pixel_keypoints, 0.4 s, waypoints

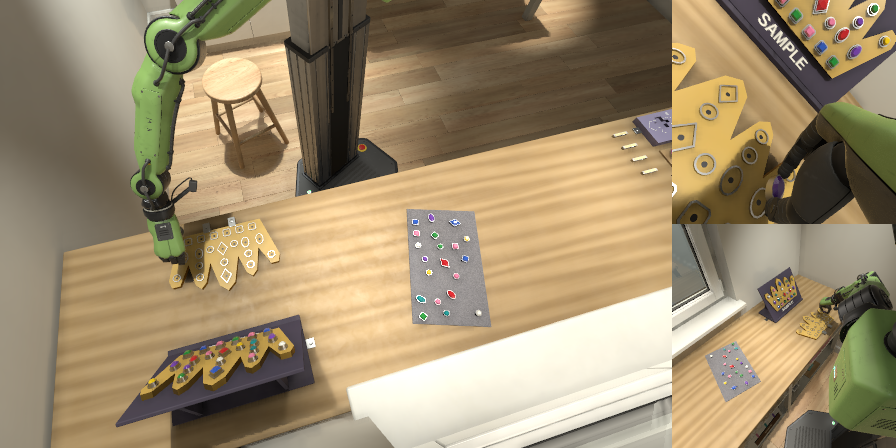R -406 78 873, -22 42 88, 28 89 -36, 12, tips 15 28 124, 16 66 126, 7 44 67, -10 42 60. Base. Camera 882, 0 -42 -91

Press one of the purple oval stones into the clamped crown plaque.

R334514503343536501344545505t499504499i500495498m500500500r500500500 B500500500
